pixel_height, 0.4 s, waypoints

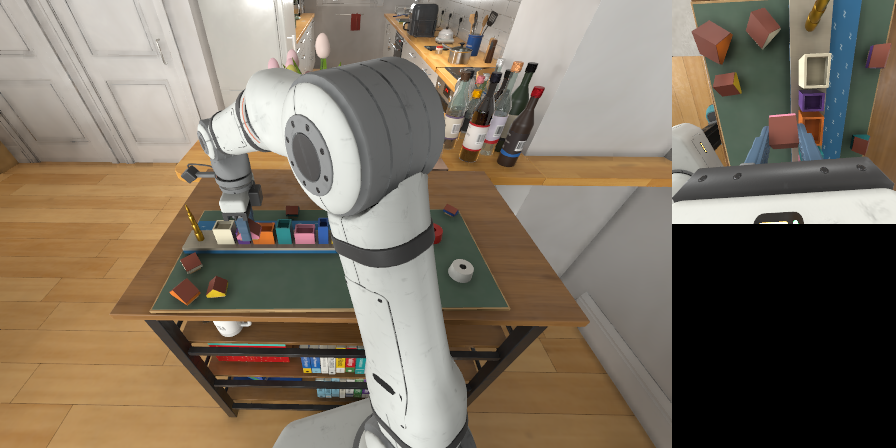R -202 444 477, -1 100 0, -5 0 100, 36. Base. Head -15 42. Camera 553, 0 67 74, 100 0 0

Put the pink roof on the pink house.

R289212127500498499490 B501500500 E502499
